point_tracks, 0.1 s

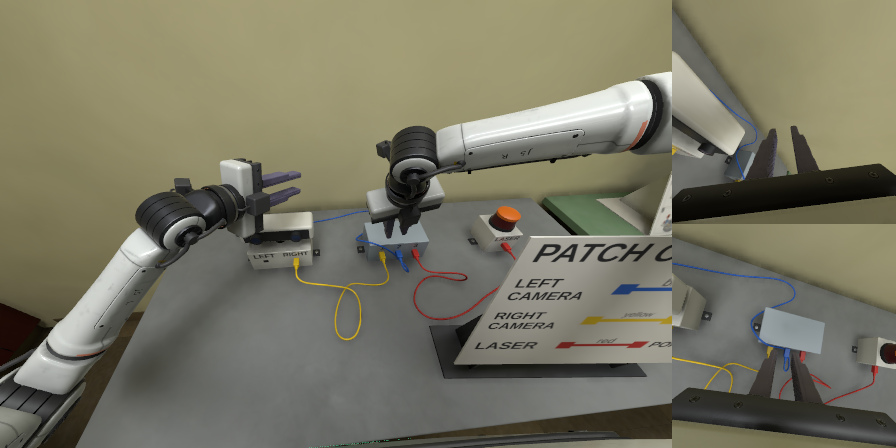R 144 16 540, 14 42 90, 97 -23 -5, 26. L -96 -93 510, 47 -35 81, 11 -89 -44, 26. Base. Head -4 46. Camera 556, 0 -70 -72
0: (400.6, 205.0, 0.432)
1: (385.4, 231.7, 0.541)
2: (404.1, 227.3, 0.539)
10: (251.9, 194.8, 0.413)
11: (293.0, 172.1, 0.500)
12: (292.4, 191.6, 0.520)
base: (0.000, 0.000, 0.000)
head: (-0.067, 0.800)

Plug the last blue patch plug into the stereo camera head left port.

0: (388.2, 190.4, 0.399)
1: (376.6, 216.7, 0.513)
2: (396.1, 210.6, 0.509)
10: (237.2, 192.1, 0.429)
11: (276.8, 175.1, 0.526)
12: (276.8, 194.3, 0.541)
head: (-0.065, 0.797)
